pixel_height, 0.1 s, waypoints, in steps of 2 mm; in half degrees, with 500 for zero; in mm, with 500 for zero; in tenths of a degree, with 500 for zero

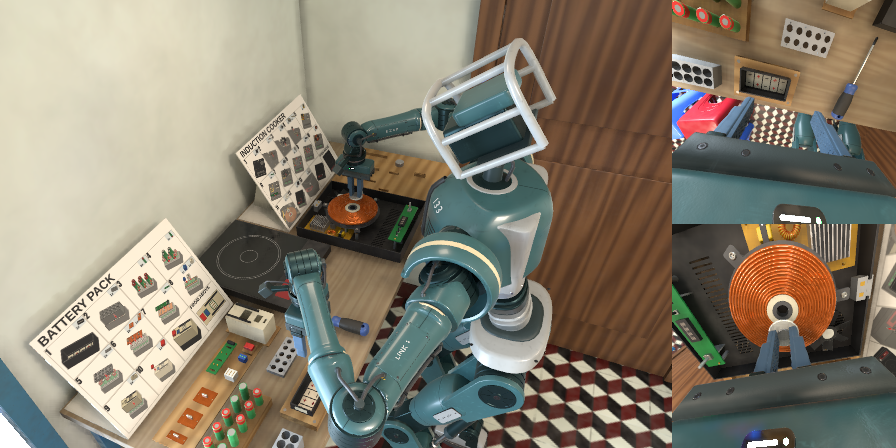R 22 951 1306, 1 100 1, -92 0 40, 16. L -91 886 698, 0 100 1, 40 -1 92, 80. Base. Camera 1856, -3 64 77, 100 4 0

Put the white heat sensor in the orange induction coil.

R352195449504500499484 L310334485501501500500 B500499500
